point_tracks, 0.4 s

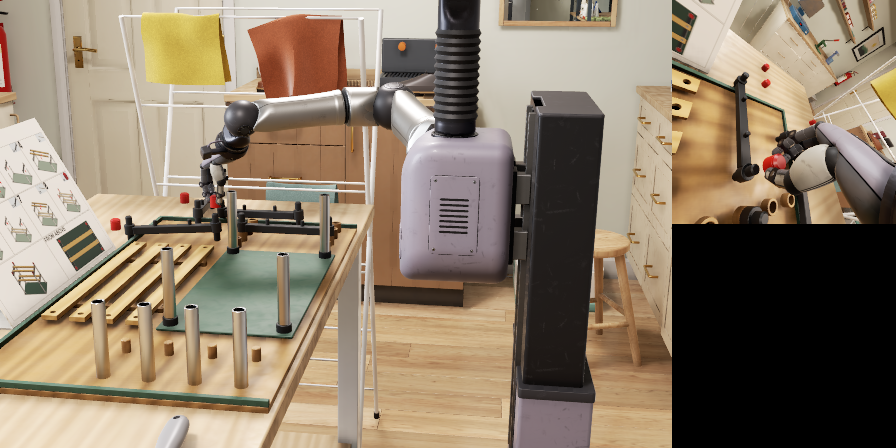R -245 -53 1870, 2 95 30, -63 -22 75, 13, tips 13 26 104, 20 52 105, 5 51 106, -9 36 46. Base. Camera 556, 0 -96 -27
0: (210.7, 139.2, 1.834)
1: (218.6, 198.8, 1.858)
2: (210.0, 195.5, 1.882)
3: (0.013, 0.026, 0.104)
4: (0.020, 0.052, 0.105)
5: (0.005, 0.051, 0.106)
6: (-0.009, 0.036, 0.046)
base: (0.000, 0.000, 0.000)

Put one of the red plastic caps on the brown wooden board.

0: (215.1, 151.4, 1.906)
1: (218.1, 208.0, 1.935)
2: (214.9, 205.4, 1.952)
3: (0.013, 0.040, 0.100)
4: (0.019, 0.045, 0.103)
5: (0.005, 0.044, 0.103)
